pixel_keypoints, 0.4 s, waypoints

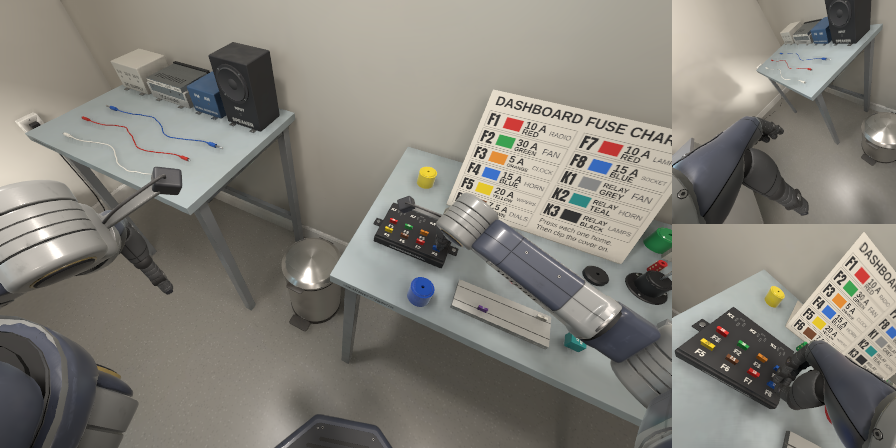R 241 45 695, 0 64 77, 47 -68 56, 0, tips 15 41 124, 24 52 125, 6 52 125, -10 40 61, -21 40 55. L -285 57 460, 7 58 81, 71 55 -45, 96, tips 15 12 123, 21 -106 124, 4 -106 125, -13 -107 122, -28 -104 102. Base. Camera 624, 0 -63 -77

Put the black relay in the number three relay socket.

R657481427629553419644524450t500475501i500524500m500525500r500500503l500499504 L254483496329591497296522497 B500499500
